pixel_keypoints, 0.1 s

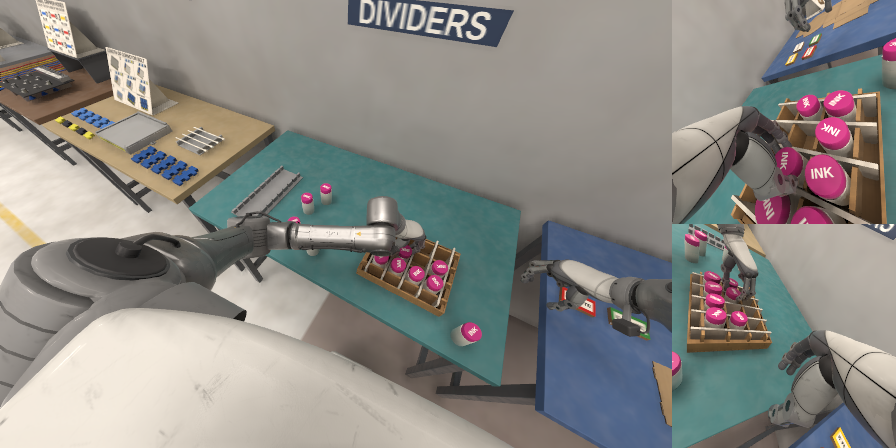R 519 172 570, 0 59 81, -26 -78 57, 55, tips 13 15 134, 26 86 136, 7 87 135, -11 43 71. L 228 86 735, 1 60 80, -97 21 -14, 38, tips 14 -22 134, 26 -76 135, 7 -77 135, -11 -46 60. Base. Camera 734, 0 -59 -80

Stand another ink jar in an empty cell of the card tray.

R743569500714623496689577503t500500500i500500500m500499500r499500499 L578506501559542500577535502t500502500i500498500m500498500r500501500 B500500500
